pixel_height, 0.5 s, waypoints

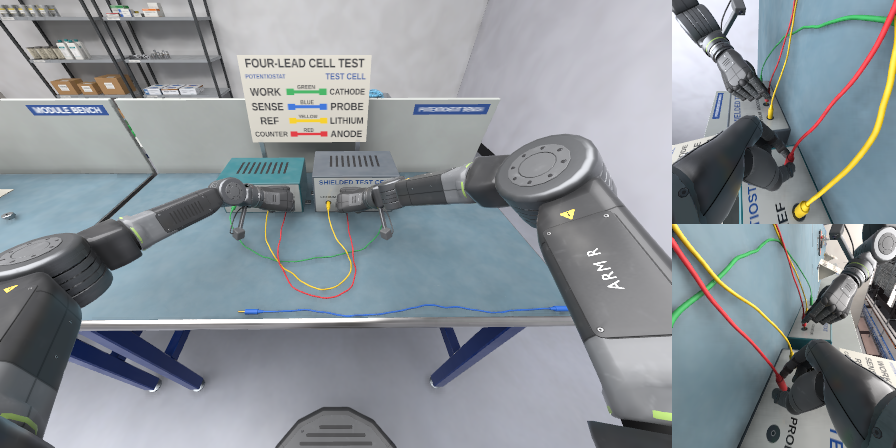R 38 476 582, -3 72 70, -100 0 -4, 7, tips 15 31 125, 15 63 125, 7 43 74, -10 40 66, -21 40 59. L -163 470 578, 0 72 69, -100 0 -1, 2, tips 15 -34 123, 16 -57 125, 6 -45 62, -10 -43 56, -22 -42 51. Base. Head 0 40. Camera 522, 0 68 73, 100 0 0

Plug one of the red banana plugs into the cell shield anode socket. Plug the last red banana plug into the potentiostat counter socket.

R346208047500500500493t500508500i501493500m500500500l500500500 L286207053500500500498t500493498i501507498m500500500r500500500l500500500
